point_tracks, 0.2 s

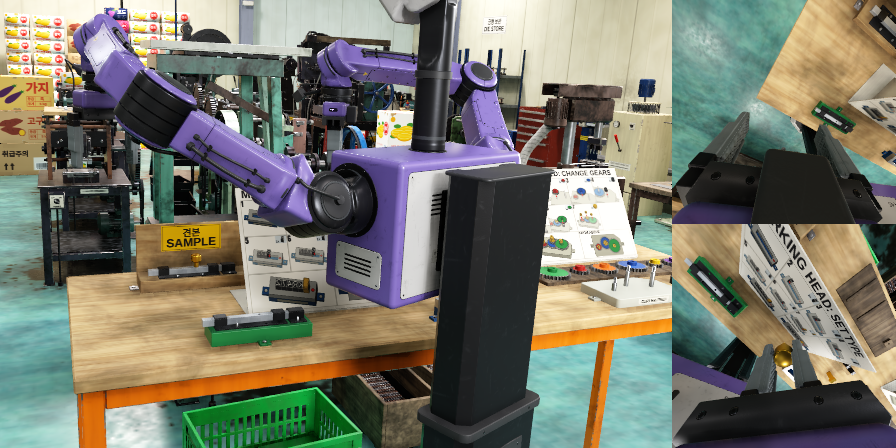R -4 -152 1545, -4 97 24, 12 -23 97, 25. L -422 -119 1255, -5 97 23, 73 -12 67, 94. Base. Camera 559, 5 -97 -23
0: (335.3, 101.6, 1.516)
1: (332.0, 156.9, 1.523)
2: (334.4, 154.3, 1.566)
10: (102.3, 91.2, 1.227)
11: (133.3, 156.1, 1.293)
12: (73.5, 159.7, 1.216)
base: (0.000, 0.000, 0.000)

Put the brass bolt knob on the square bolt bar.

0: (315.2, 119.9, 1.467)
1: (313.1, 176.1, 1.484)
2: (312.5, 174.6, 1.504)
